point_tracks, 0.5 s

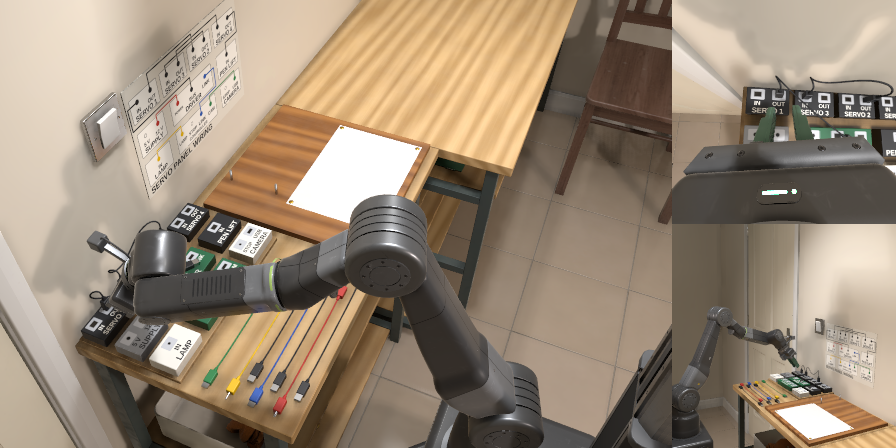R -377 125 1192, -51 33 80, 30 -80 53, 24. Base. Camera 1045, 1 -69 -72
0: (139.9, 275.2, 1.096)
1: (115.3, 304.4, 1.180)
2: (126.9, 283.2, 1.203)
base: (0.000, 0.000, 0.000)

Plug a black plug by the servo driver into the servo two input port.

0: (139.3, 264.2, 1.074)
1: (132.2, 293.7, 1.173)
2: (136.6, 269.5, 1.189)
